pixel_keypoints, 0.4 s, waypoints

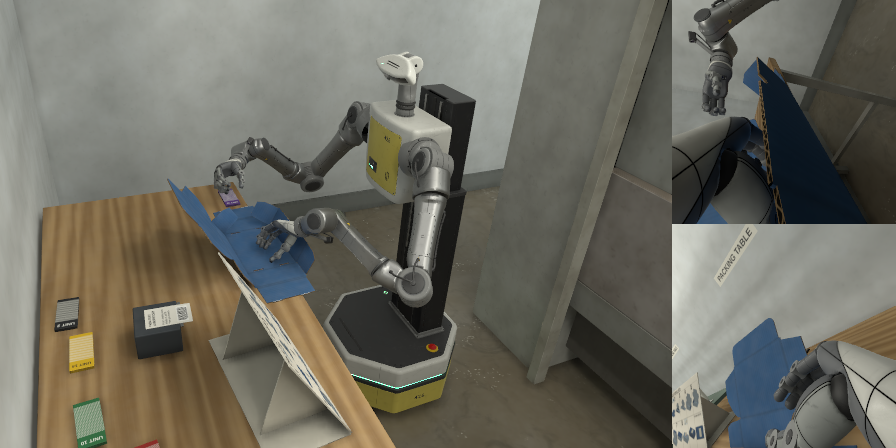R -350 -134 1918, 43 67 -61, -86 9 -50, 30, tips 15 27 134, 24 74 136, 6 74 135, -11 75 131. L -216 89 1801, -64 75 17, 46 55 -70, 60, tips 12 -13 134, 25 -88 135, 7 -89 135, -11 -90 132. Base. Camera 1009, 5 -86 -50

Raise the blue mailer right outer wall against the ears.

R391401513407437518396435518t500501500i500500500m500499500r500500500 L455502502436553505429535499t501495500i503504500m500500501r500500500 B500500500
